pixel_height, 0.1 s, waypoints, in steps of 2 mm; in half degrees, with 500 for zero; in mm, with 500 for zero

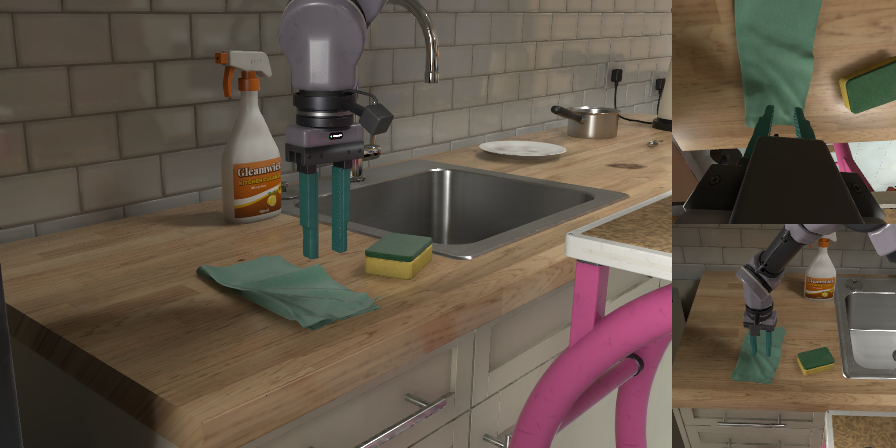R -12 257 835, 0 100 0, 80 0 60, 29. Camera 1236, 0 27 96, 100 0 0

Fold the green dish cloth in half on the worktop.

R328259479500505500500
